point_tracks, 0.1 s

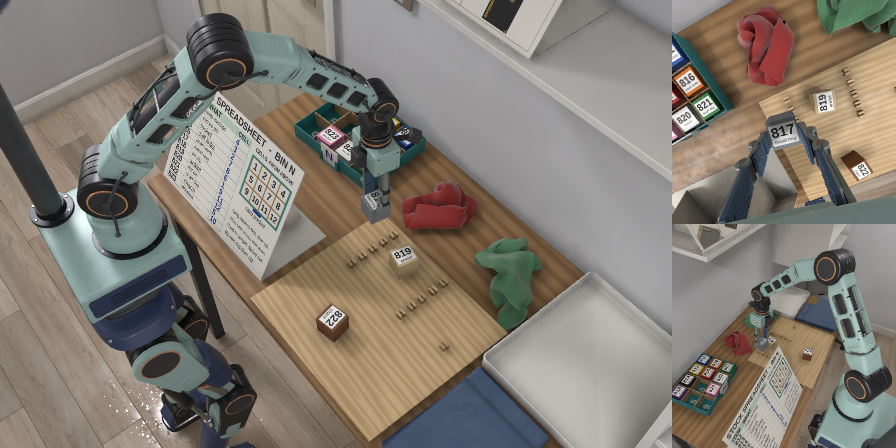R 86 -61 1644, 3 60 80, 46 70 -54, 48. Base. Camera 2251, -4 -60 -80
0: (375.0, 157.6, 1.548)
1: (366.9, 184.1, 1.662)
2: (382.4, 205.4, 1.625)
base: (0.000, 0.000, 0.000)

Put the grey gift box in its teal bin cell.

0: (377.4, 145.0, 1.570)
1: (368.3, 173.2, 1.682)
2: (386.0, 191.3, 1.650)
